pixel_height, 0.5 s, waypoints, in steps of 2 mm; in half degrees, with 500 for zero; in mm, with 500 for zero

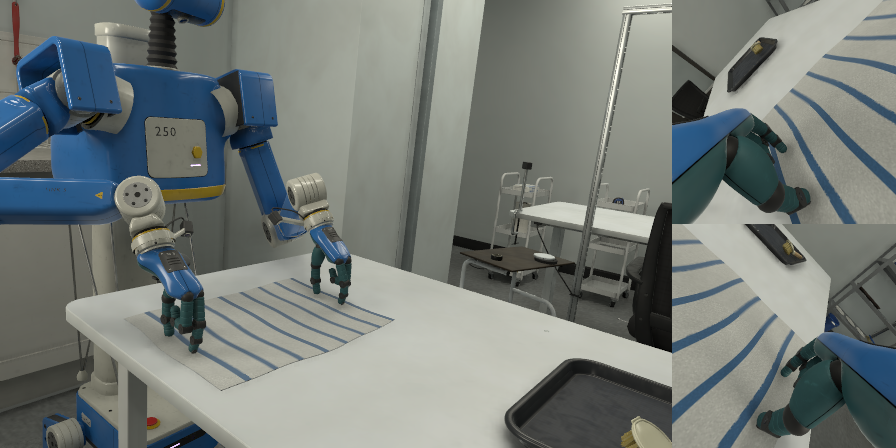R -214 352 742, 0 100 0, 73 0 -68, 36, tips 15 11 125, 15 82 126, 6 43 74. L 15 352 996, 0 100 0, -73 0 68, 36, tips 15 -12 124, 15 -82 125, 6 -43 74. Camera 1120, 2 20 98, 100 -8 0

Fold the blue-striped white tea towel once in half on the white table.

R180339381500500500495t500506500i500496500m500500500 L328295381500499500495t501494500i500505500m500500500
